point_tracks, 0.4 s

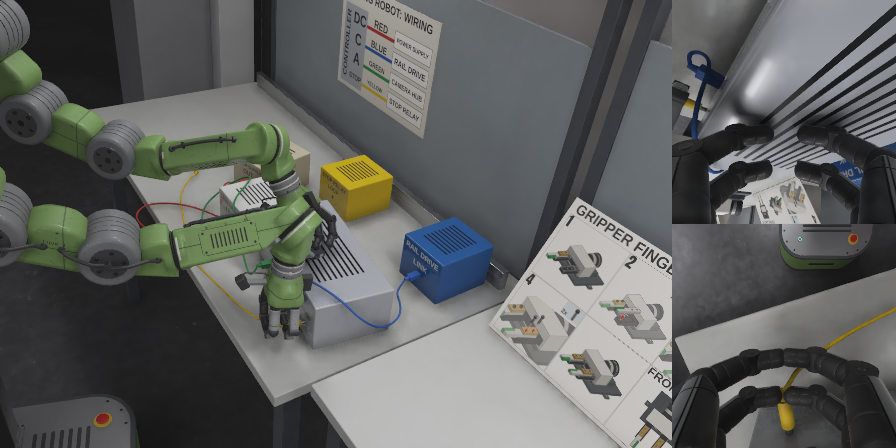R -119 206 1243, -19 82 53, -28 -57 78, 0, tips 18 -5 131, 18 5 131, -18 7 129, -18 -10 129. L -32 61 1314, 41 86 31, 47 -49 73, 19, tips 18 18 130, 18 -16 130, -18 -18 131, -18 18 131. Base. Camera 1726, 7 -82 -57
0: (283.1, 281.4, 1.179)
1: (274.9, 332.9, 1.235)
2: (272.8, 325.8, 1.250)
3: (0.018, -0.005, 0.131)
4: (0.018, 0.005, 0.131)
5: (-0.018, 0.007, 0.129)
6: (-0.018, -0.010, 0.129)
10: (294.0, 202.0, 1.276)
11: (323.9, 247.7, 1.328)
12: (314.7, 257.6, 1.300)
13: (0.018, 0.018, 0.130)
14: (0.018, -0.016, 0.130)
15: (-0.018, -0.018, 0.131)
16: (-0.018, 0.018, 0.131)
base: (0.000, 0.000, 0.000)

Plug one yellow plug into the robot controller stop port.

0: (291.2, 278.6, 1.183)
1: (282.9, 329.9, 1.240)
2: (280.7, 322.8, 1.255)
3: (0.018, 0.012, 0.117)
4: (0.018, -0.022, 0.110)
5: (-0.018, -0.014, 0.113)
6: (-0.018, 0.012, 0.114)
10: (292.2, 211.1, 1.289)
11: (324.1, 253.3, 1.350)
12: (308.8, 269.6, 1.303)
13: (0.019, 0.024, 0.135)
14: (0.018, -0.035, 0.138)
